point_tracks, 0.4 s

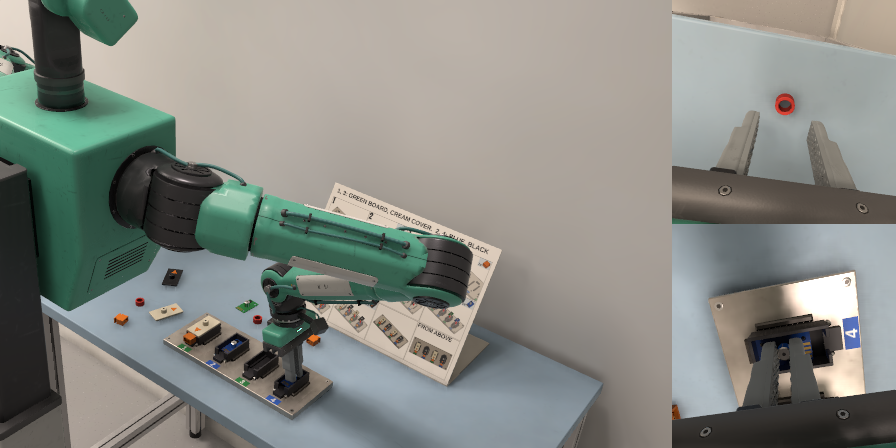R -83 294 1663, 6 91 41, -60 36 -72, 10. L -465 -31 2141, -9 86 50, 60 -35 72, 42. Base. Camera 1126, 8 -87 -49
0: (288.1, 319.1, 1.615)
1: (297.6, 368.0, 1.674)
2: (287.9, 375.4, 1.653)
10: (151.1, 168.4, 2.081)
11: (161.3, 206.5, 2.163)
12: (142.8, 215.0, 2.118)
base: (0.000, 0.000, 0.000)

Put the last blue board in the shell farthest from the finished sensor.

0: (287.1, 320.3, 1.616)
1: (295.3, 370.5, 1.671)
2: (288.9, 375.4, 1.657)
10: (150.9, 168.4, 2.080)
11: (161.2, 206.4, 2.162)
12: (142.7, 214.9, 2.117)
